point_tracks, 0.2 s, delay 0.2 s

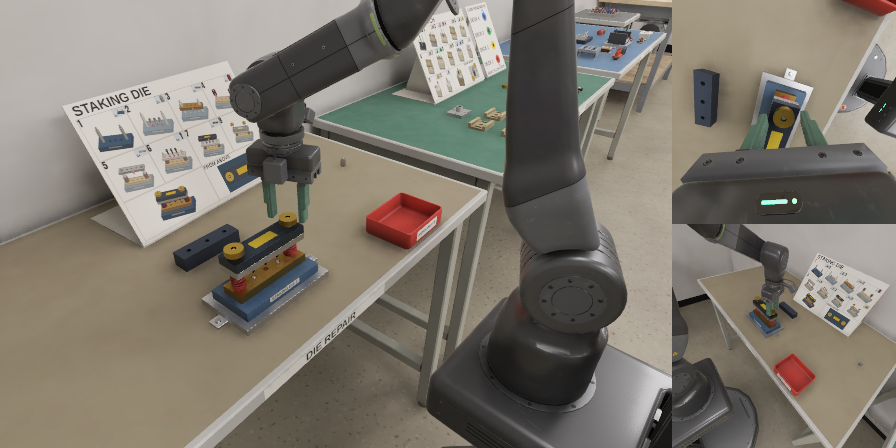R -83 -20 786, 0 84 54, 95 16 -25, 46. Base. Camera 544, 0 -84 -54
0: (282.0, 146.2, 0.721)
1: (268.9, 208.2, 0.795)
2: (304.7, 214.1, 0.778)
base: (0.000, 0.000, 0.000)

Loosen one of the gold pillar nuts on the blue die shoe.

0: (282.5, 151.7, 0.726)
1: (279.9, 214.5, 0.795)
2: (294.0, 216.9, 0.788)
